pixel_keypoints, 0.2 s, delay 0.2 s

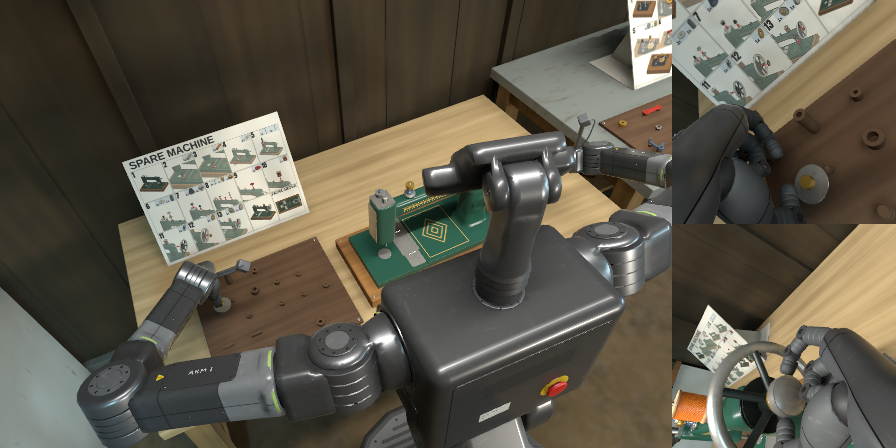R 409 -145 1216, -91 36 -22, -36 -42 83, 23, tips 8 21 107, 26 73 108, 6 45 70, -10 41 62, -21 40 56. L -290 169 1193, 8 66 75, 36 68 -64, 15, tips 17 -26 106, 17 -69 107, 6 -43 74, -10 -40 66, -21 -39 60. Base. Camera 1036, -8 -66 -75

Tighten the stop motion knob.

R702388500666413508660409492t497512499i503487498m500500499r500500500l500500500 L366558500382608502379596498t500500500i500500500m500500500r500500499l500500499 B500500500
